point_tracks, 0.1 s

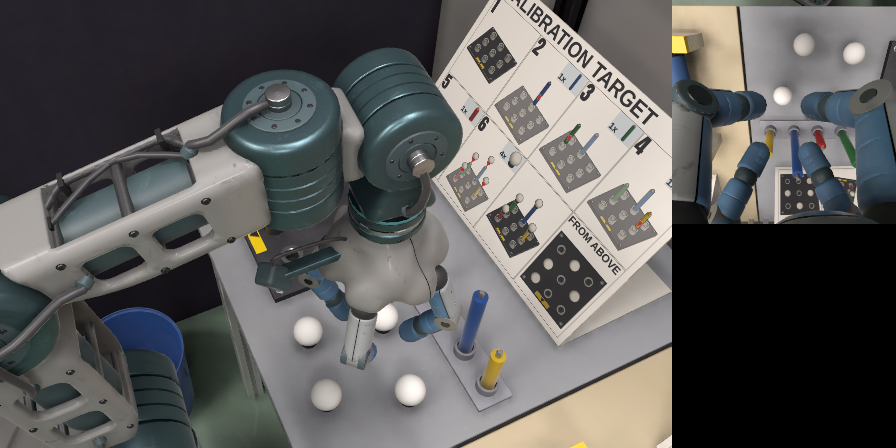R 39 89 663, 0 61 80, 34 -75 57, 45, tips 0 -33 157, 32 0 156, 0 31 157, -31 0 157. Base. Camera 823, -1 -61 -80
0: (382.5, 243.6, 0.568)
1: (365.2, 345.6, 0.645)
2: (386.5, 289.2, 0.682)
3: (0.000, -0.033, 0.157)
4: (0.032, 0.000, 0.156)
5: (0.000, 0.031, 0.157)
6: (-0.031, 0.000, 0.157)
base: (0.000, 0.000, 0.000)

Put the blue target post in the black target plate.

0: (416.4, 234.9, 0.590)
1: (395.6, 335.8, 0.666)
2: (415.4, 279.3, 0.705)
3: (0.000, -0.035, 0.158)
4: (0.035, 0.000, 0.157)
5: (0.000, 0.034, 0.157)
6: (-0.034, 0.000, 0.157)
